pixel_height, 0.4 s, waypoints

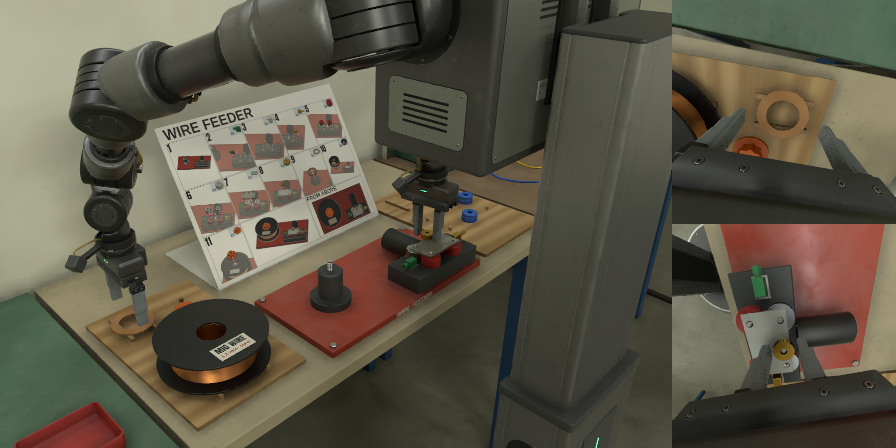R 188 632 1182, 0 100 0, -77 0 64, 36. L -400 673 980, 0 100 0, -66 0 75, 102. Base. Camera 731, -1 46 89, 100 1 0

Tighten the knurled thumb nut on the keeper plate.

R426232098500391499500 L128304058
